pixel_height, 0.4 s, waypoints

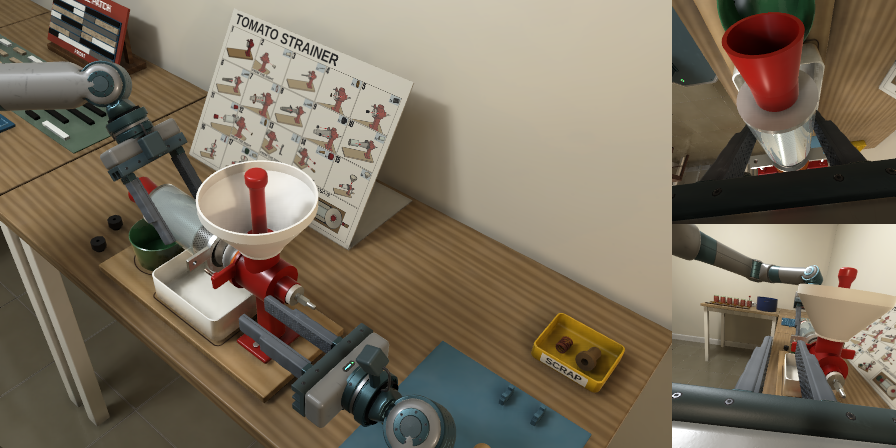R -87 670 596, -76 1 66, 66 0 76, 35. L -234 733 856, 47 79 -39, 65 -1 76, 77. Base. Camera 888, 1 65 76, 100 -2 0

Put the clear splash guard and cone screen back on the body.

R260315218 L192225157500500500490
